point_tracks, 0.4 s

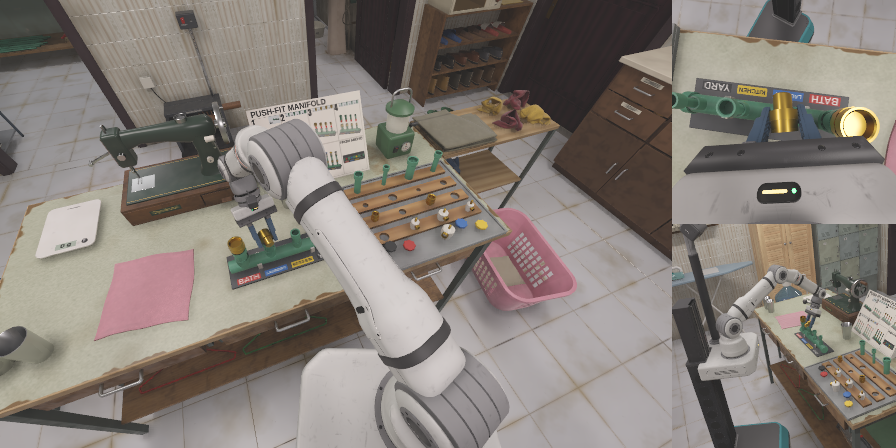R -201 46 845, 26 87 42, -84 42 -34, 37. Camera 805, 0 -62 -78
0: (249.8, 201.5, 0.794)
1: (274.7, 234.5, 0.854)
2: (256.7, 243.1, 0.835)

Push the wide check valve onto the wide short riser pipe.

0: (249.8, 201.5, 0.794)
1: (277.0, 233.4, 0.857)
2: (254.2, 244.3, 0.833)
